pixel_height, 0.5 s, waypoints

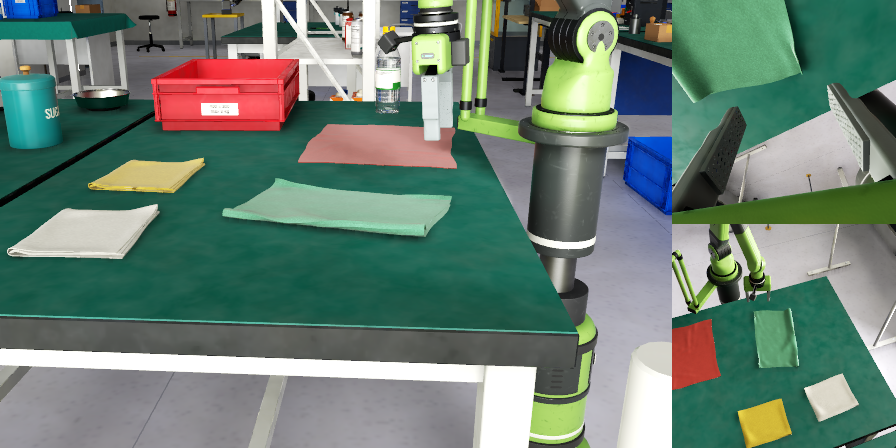R 153 217 1030, 7 100 -1, 35 -2 94, 78. Camera 340, 0 34 94, 100 1 0

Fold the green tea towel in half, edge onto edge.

R442191017500500491446
